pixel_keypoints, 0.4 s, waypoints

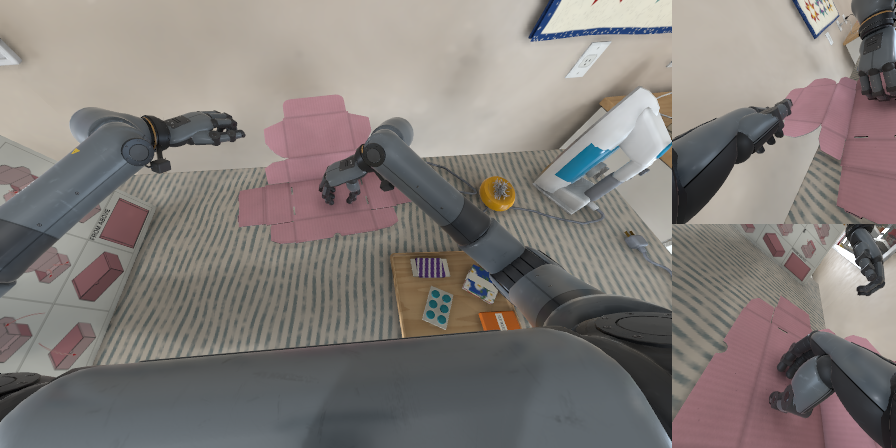R 12 -68 663, 1 51 86, -100 -7 6, 31, tips 17 23 123, 26 71 125, 6 70 125, -15 70 121. L -273 -179 599, 20 26 95, -55 83 -11, 0, tips 67 -95 79, 27 -81 105, 6 -85 111, -16 -79 105. Base. Head -5 59. Camera 1464, 0 -51 -86

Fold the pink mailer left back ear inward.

R506422531514467526498465526t500500500i500500500m500499500r500500500 L346343500380399497385391498t501501500i500500500m500500500r500500500 B500500500 E500499
